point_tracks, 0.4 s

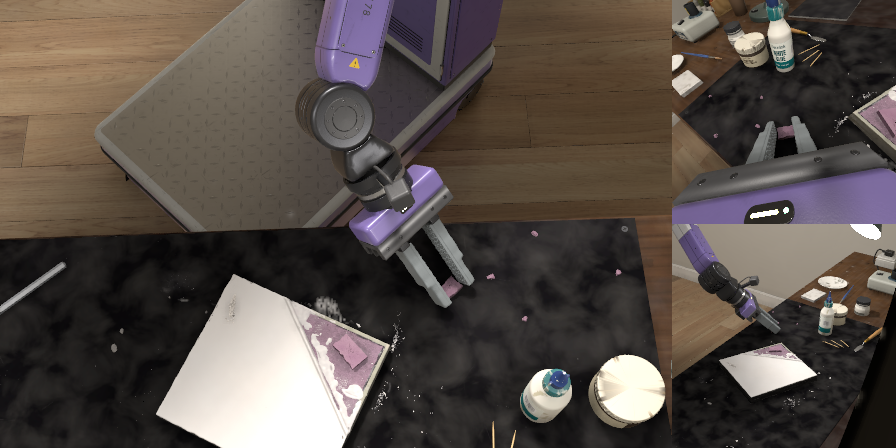R 139 74 1049, 54 75 39, -72 65 -24, 28. Camera 1017, -5 -39 -92
0: (399.2, 209.5, 1.001)
1: (463.7, 270.9, 1.054)
2: (435.9, 297.6, 1.043)

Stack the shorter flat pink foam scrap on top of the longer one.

0: (399.3, 207.9, 0.999)
1: (461.7, 272.1, 1.050)
2: (438.2, 294.6, 1.040)
